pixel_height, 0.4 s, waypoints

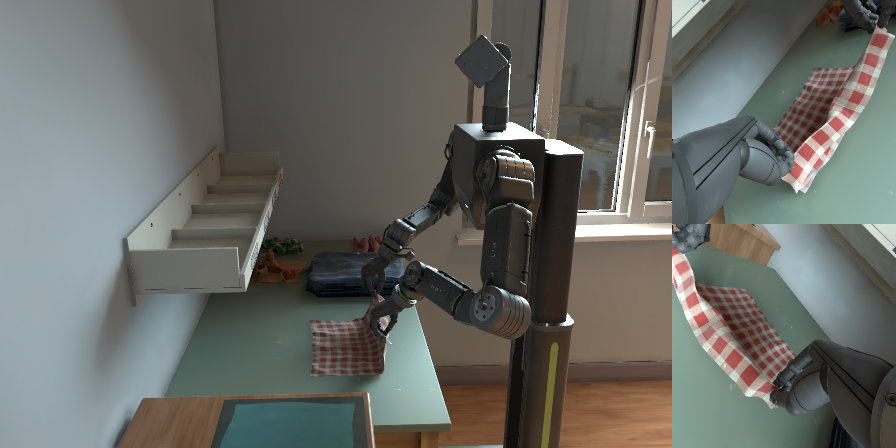R 96 761 1656, 0 100 0, -94 0 -33, 0, tips 13 28 104, 17 39 104, 3 37 105, -10 38 102, -23 40 92. L 111 760 1402, 0 100 0, 95 0 -32, 0, tips 13 -38 102, 17 -46 104, 3 -45 105, -10 -43 102, -23 -44 92. Base. Camera 867, -1 31 95, 100 2 0

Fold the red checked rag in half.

R359290114500502500501t501512496i499493497m500497498r500501500l501501500 L368329116500499500501t501495498i500505498m500501500r500500500l500500500 B500500500
